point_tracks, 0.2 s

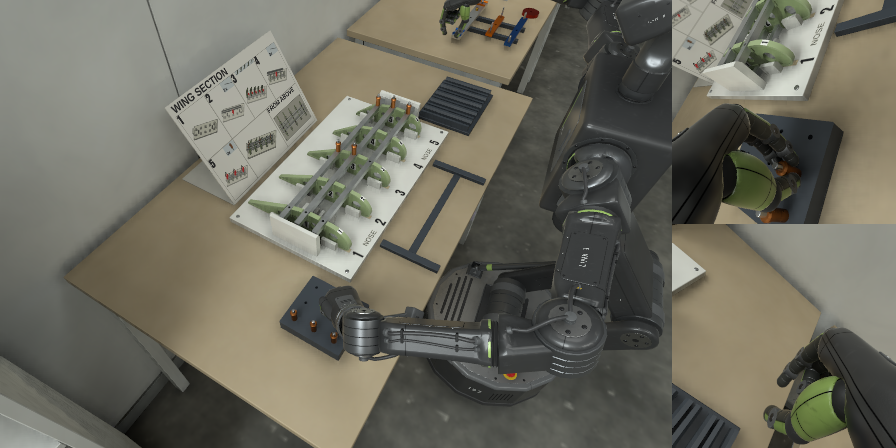R 363 -605 1371, 0 62 78, -90 -34 27, 11, tips 15 28 125, 15 65 126, 7 43 74, -10 40 66, -22 39 60. L 21 203 919, -6 58 81, 26 79 -55, 5, tips 16 -37 124, 23 -57 125, 6 -58 125, -10 -40 61, -21 -40 54. Base. Camera 884, 0 -62 -78
0: (458.7, -8.5, 1.278)
1: (454.8, 32.2, 1.367)
2: (445.3, 30.0, 1.375)
3: (0.015, 0.028, 0.125)
4: (0.015, 0.065, 0.126)
5: (0.007, 0.043, 0.074)
6: (-0.010, 0.040, 0.066)
7: (-0.022, 0.039, 0.060)
10: (349.8, 293.2, 0.822)
11: (346.5, 324.4, 0.912)
12: (343.3, 313.6, 0.926)
13: (0.016, -0.037, 0.124)
14: (0.023, -0.057, 0.125)
15: (0.006, -0.058, 0.125)
16: (-0.010, -0.040, 0.061)
17: (-0.021, -0.040, 0.054)
base: (0.000, 0.000, 0.000)

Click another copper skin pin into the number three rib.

0: (458.6, -8.5, 1.278)
1: (454.8, 32.2, 1.367)
2: (445.3, 30.0, 1.375)
5: (0.006, 0.044, 0.074)
6: (-0.010, 0.040, 0.065)
7: (-0.021, 0.039, 0.059)
10: (350.3, 287.2, 0.805)
11: (346.5, 318.5, 0.897)
12: (343.9, 309.7, 0.908)
13: (0.016, -0.046, 0.121)
14: (0.023, -0.054, 0.124)
15: (0.006, -0.053, 0.123)
16: (-0.010, -0.041, 0.058)
17: (-0.021, -0.040, 0.052)
